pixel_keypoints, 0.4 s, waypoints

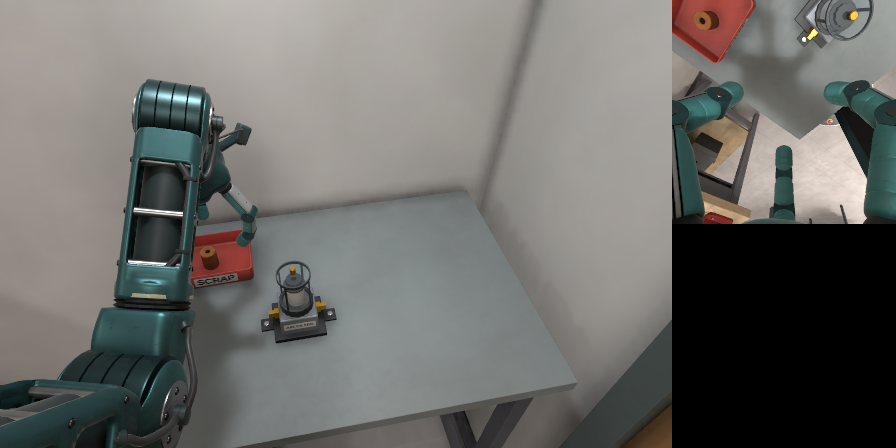R -180 14 662, 1 71 71, 38 65 -66, 80, tips 0 -49 152, 42 24 152, -42 24 153. Base. Camera 716, -1 -71 -71

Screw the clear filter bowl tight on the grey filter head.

R355413501367478503381552498t500500500i500500500m500500500 B500500500
